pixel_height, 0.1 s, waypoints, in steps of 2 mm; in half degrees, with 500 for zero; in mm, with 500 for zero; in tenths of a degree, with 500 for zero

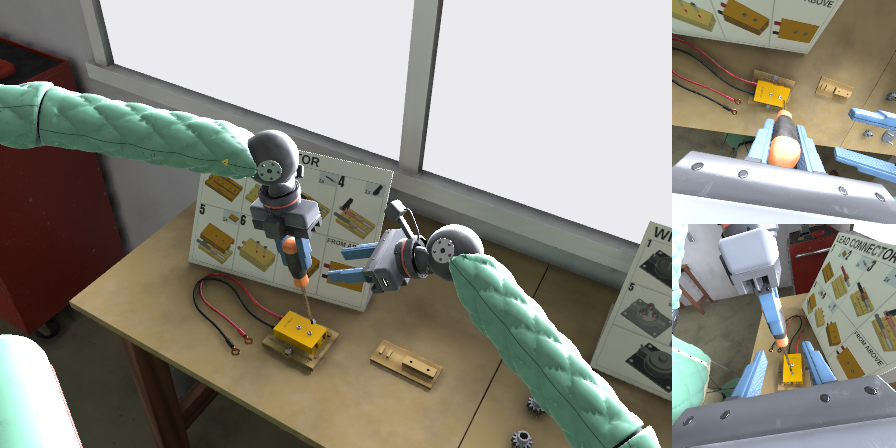R 21 756 770, -81 47 35, 39 0 92, 50. L -60 772 798, 17 98 -9, 87 -19 -45, 29. Base. Camera 1858, 1 65 76, 100 -1 0

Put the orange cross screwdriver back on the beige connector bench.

R342260556500505499500 L297260541492500484491 B500499500
